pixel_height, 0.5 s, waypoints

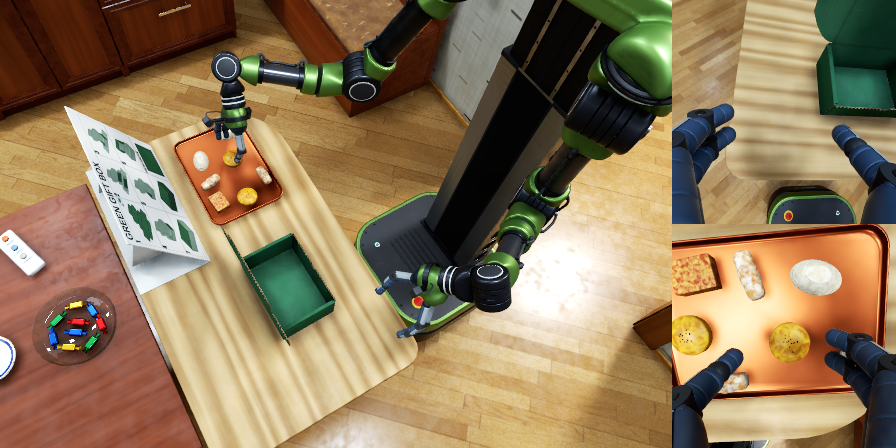R -213 1225 874, -19 97 -12, -52 0 85, 74, tips 0 -46 145, 12 45 147, -12 45 147. L 204 1116 371, -59 76 -26, -47 -6 88, 89, tips 0 54 146, 12 -53 147, -12 -52 147. Base. Camera 1319, 6 88 46, 100 -7 0

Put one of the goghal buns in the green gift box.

R232156033500500500487t500505500i500496500m500497500 L392310204500500500501t500500500i500500500m500500500 B500500500
